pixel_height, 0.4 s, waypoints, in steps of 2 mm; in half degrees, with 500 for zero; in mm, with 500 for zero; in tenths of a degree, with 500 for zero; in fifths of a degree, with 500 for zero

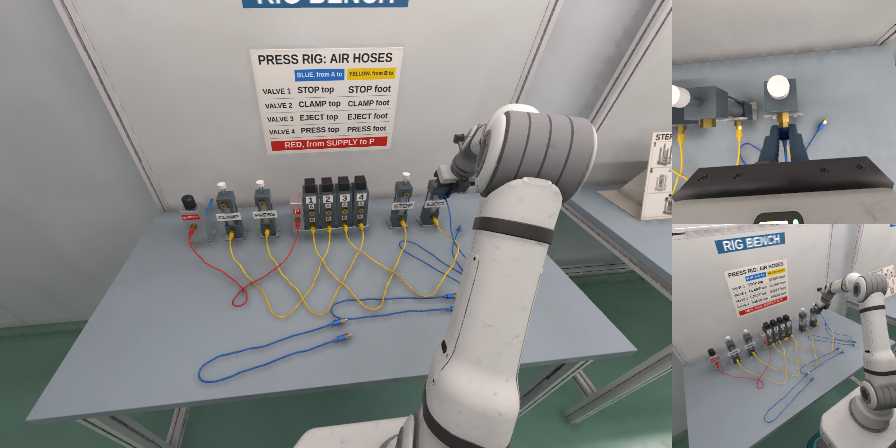R 330 474 711, -5 91 41, 99 0 11, 13. Base. Head -6 40. Camera 1431, 0 64 77, 100 0 0

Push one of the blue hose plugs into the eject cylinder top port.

R443194477502500500487 B500500500 E500500
